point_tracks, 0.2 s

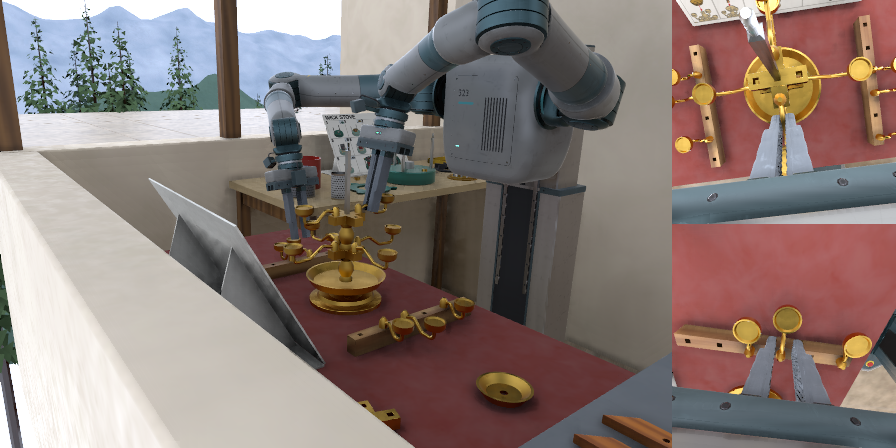R -91 25 1351, 14 99 6, 81 -15 56, 22. L 74 -40 1134, -21 97 12, -58 -22 78, 6. Base. Camera 463, 1 -96 -26
0: (292.3, 185.9, 1.344)
1: (292.1, 234.1, 1.339)
2: (306.2, 231.5, 1.363)
10: (382.3, 148.9, 1.120)
11: (366.0, 203.2, 1.144)
12: (373.8, 205.6, 1.124)
base: (0.000, 0.000, 0.000)

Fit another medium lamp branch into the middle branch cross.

0: (293.2, 192.5, 1.345)
1: (293.0, 240.6, 1.340)
2: (307.0, 237.9, 1.364)
10: (382.1, 148.8, 1.119)
11: (363.6, 202.4, 1.150)
12: (376.0, 206.2, 1.117)
